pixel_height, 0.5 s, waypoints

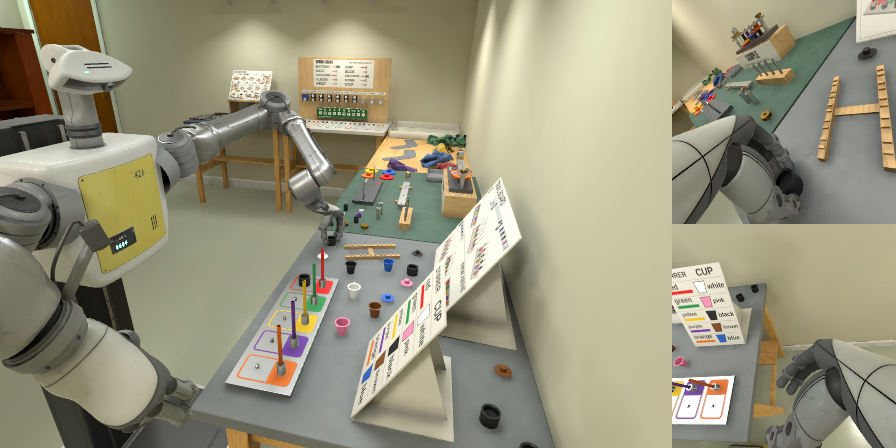R -206 357 352, -11 72 69, 77 50 -40, 47, tips 13 19 134, 25 82 136, 7 82 135, -10 43 71. L -6 558 1148, 0 100 0, -68 0 -73, 28, tips 15 -27 134, 26 -71 136, 7 -72 136, -11 -43 71. Base. Camera 579, 1 40 92, 100 -1 0

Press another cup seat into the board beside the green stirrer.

R161374221500500500499t500500500i500500500m500500500r500500501 L329229064500500500481t502475493i498514495m500513494r500500494 B500500500
